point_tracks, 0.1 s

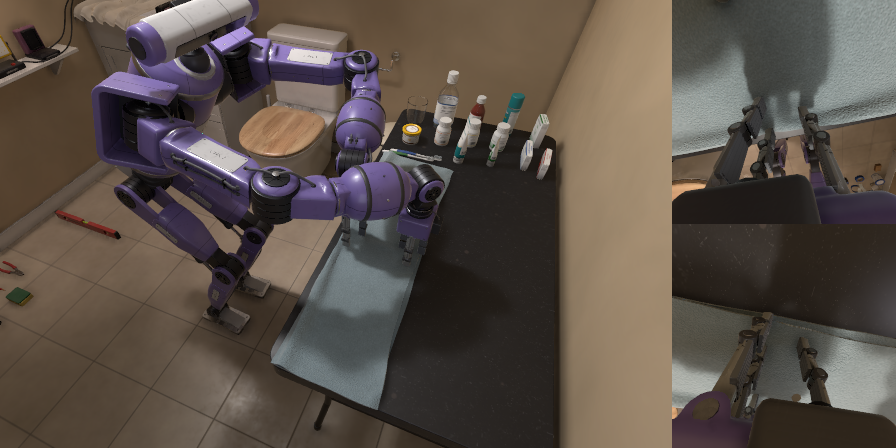R 202 78 1037, 0 69 72, -39 67 -63, 44. L 41 28 1085, 0 69 72, -40 67 -63, 44. Camera 833, 0 -69 -72
0: (415.4, 221.3, 0.950)
1: (411.9, 243.4, 1.057)
2: (405.6, 260.1, 1.017)
10: (350.2, 202.3, 0.998)
11: (344.9, 240.6, 1.065)
12: (353.2, 225.4, 1.105)

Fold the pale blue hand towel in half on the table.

0: (415.4, 222.1, 0.951)
1: (411.5, 245.0, 1.056)
2: (405.9, 259.9, 1.020)
10: (350.2, 203.0, 1.000)
11: (345.4, 240.3, 1.069)
12: (352.8, 226.7, 1.105)
